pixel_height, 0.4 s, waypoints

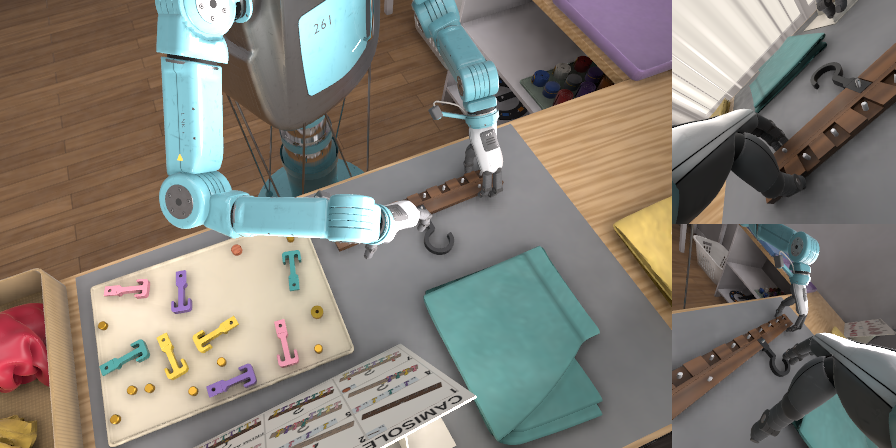R 75 783 409, 0 100 0, 84 0 54, 96, tips 15 -11 123, 23 104 125, 6 105 125. L 274 864 591, 0 100 0, -38 0 92, 50, tips 15 -15 124, 21 -79 125, 4 -80 125. Base. Camera 880, -4 87 49, 100 5 0

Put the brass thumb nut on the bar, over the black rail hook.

R379249092500494500487t500511501i501492500m500490500 L475180017500500500485t502466491i500524495m500512498
